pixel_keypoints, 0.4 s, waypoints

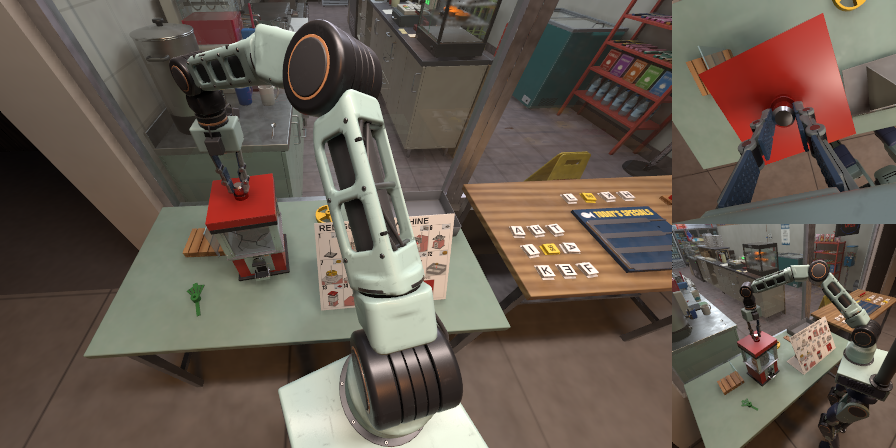R -273 -108 710, 0 66 75, 100 -4 4, 28. Base. Camera 823, 0 -66 -75

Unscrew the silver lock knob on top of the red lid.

R388382500398442497405438503 B500500500
